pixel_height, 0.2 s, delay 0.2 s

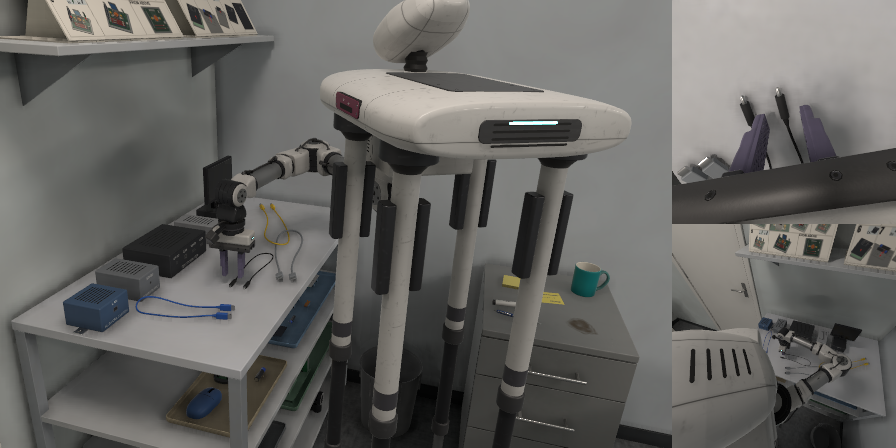R -249 650 1295, -1 100 1, -98 -1 20, 34. Base. Camera 686, 2 36 93, 100 -4 0

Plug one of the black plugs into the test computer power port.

R232279012500500500495 B500500500
